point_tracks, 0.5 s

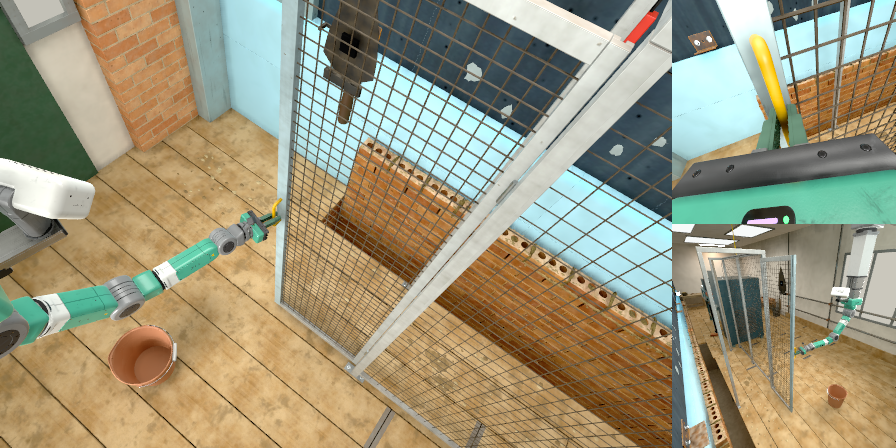R -223 -27 1493, 72 -38 58, 63 71 -32, 12. Base. Camera 2349, 14 -50 -85
0: (247.5, 228.5, 1.424)
1: (272.4, 212.8, 1.498)
2: (277.4, 218.8, 1.488)
base: (0.000, 0.000, 0.000)

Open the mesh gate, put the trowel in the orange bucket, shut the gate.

0: (245.4, 227.7, 1.425)
1: (271.1, 213.0, 1.497)
2: (274.3, 216.7, 1.491)
base: (-0.075, -0.014, -0.014)
